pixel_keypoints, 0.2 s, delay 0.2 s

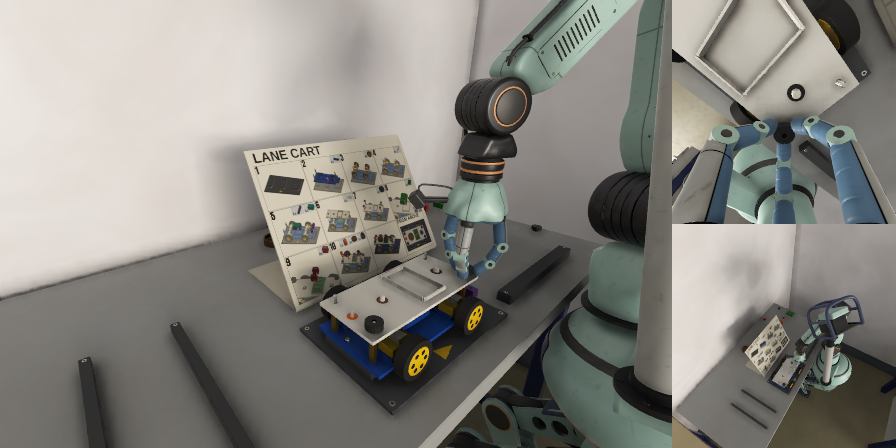R 216 71 548, 0 93 36, 57 -30 76, 19, tips 0 -17 146, 15 9 146, -15 9 146. Base. Camera 360, 0 -93 -37

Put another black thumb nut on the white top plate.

R639459499623565520633560483t500512495i485493492m514490492 B500500500
